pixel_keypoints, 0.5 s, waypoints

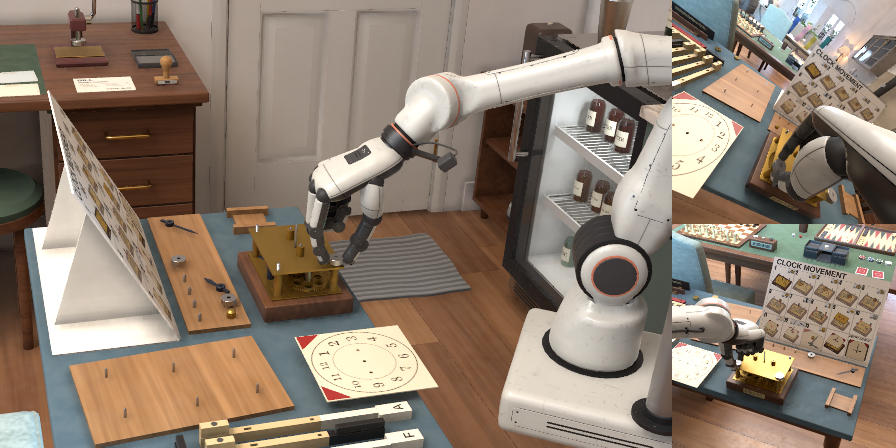R 1 47 1715, -14 89 42, -96 -2 -28, 7, tips 22 46 176, 22 87 178, 9 62 99, -14 57 88, -30 57 80. Base. Camera 913, 7 -89 -45

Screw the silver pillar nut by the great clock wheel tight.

R512444499507545498495542503t502514496i503484495m500500492r499502492l500502494 B500500500
